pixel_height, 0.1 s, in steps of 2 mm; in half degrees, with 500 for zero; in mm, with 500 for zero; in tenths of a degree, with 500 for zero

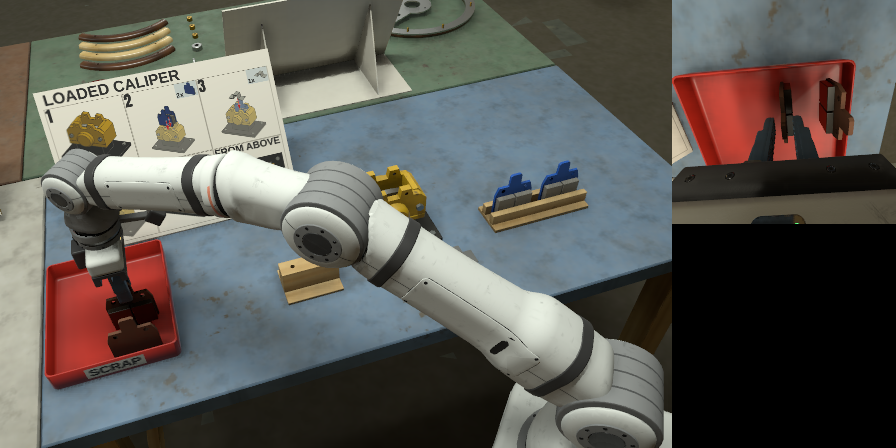R -368 755 636, 0 100 0, 31 0 -95, 20. Base. Camera 1661, -3 70 71, 100 4 0

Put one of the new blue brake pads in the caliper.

R120281461 B500500500
